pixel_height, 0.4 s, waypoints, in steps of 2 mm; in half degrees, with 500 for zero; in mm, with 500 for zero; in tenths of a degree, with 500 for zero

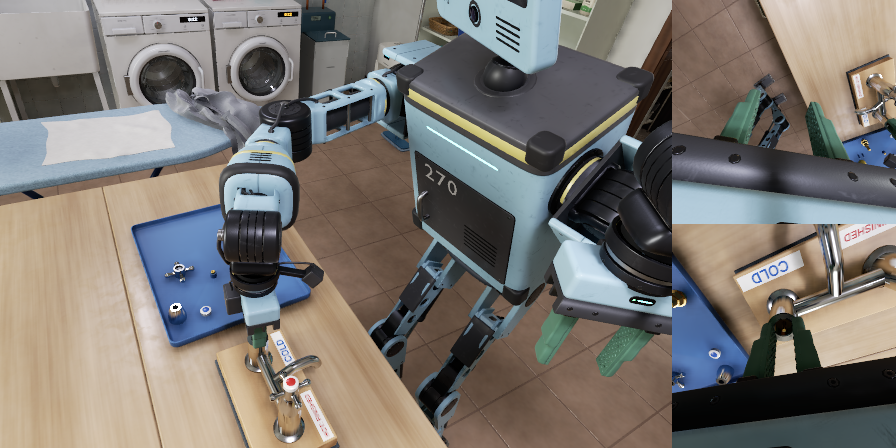R -76 591 438, 0 100 0, 33 0 -94, 19. L 269 350 254, 0 100 -1, -98 0 18, 50. Base. Camera 1563, 5 63 78, 100 -9 0

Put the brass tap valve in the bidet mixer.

R258307500500500500495 L576353607501500500500 B500500500
